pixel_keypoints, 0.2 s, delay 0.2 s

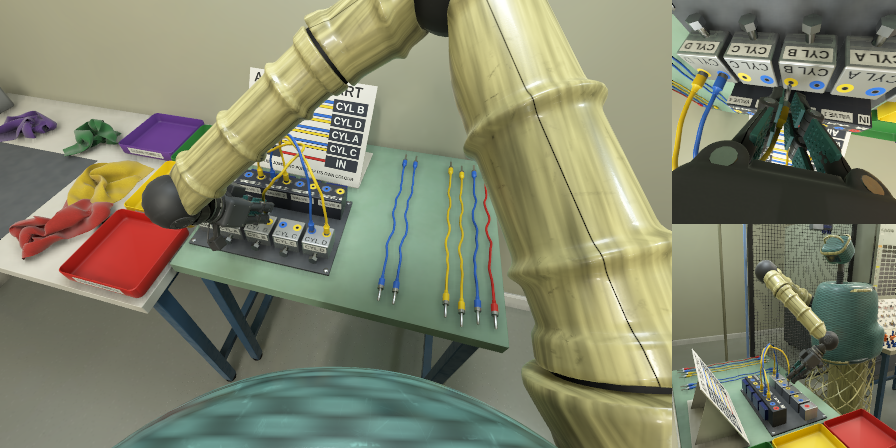R -172 -30 708, 38 2 92, -84 -41 36, 13. Camera 1450, 0 -65 -76

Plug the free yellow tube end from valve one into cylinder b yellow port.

R387475503428483505421478499
